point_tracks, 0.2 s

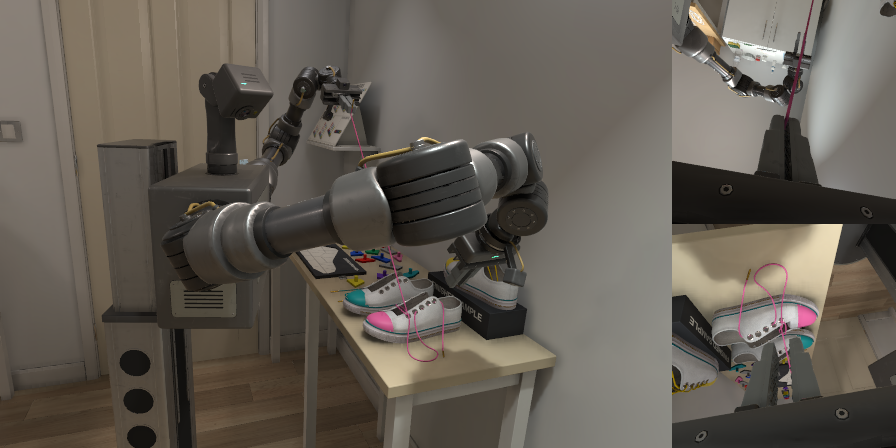R 230 105 807, -29 64 71, -90 7 -43, 12. L 40 -318 1169, 27 61 -75, 95 -5 31, 2. Base. Camera 507, 4 -97 -25
0: (490.7, 239.4, 0.722)
1: (462.6, 277.3, 0.814)
2: (449.4, 279.6, 0.800)
10: (337.7, 90.9, 1.259)
11: (353.5, 107.4, 1.172)
12: (345.9, 107.1, 1.165)
base: (0.000, 0.000, 0.000)

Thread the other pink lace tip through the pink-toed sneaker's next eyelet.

0: (491.1, 239.7, 0.722)
1: (462.9, 277.6, 0.814)
2: (449.7, 279.9, 0.799)
10: (337.4, 88.9, 1.262)
11: (352.8, 104.4, 1.174)
12: (346.0, 104.1, 1.168)
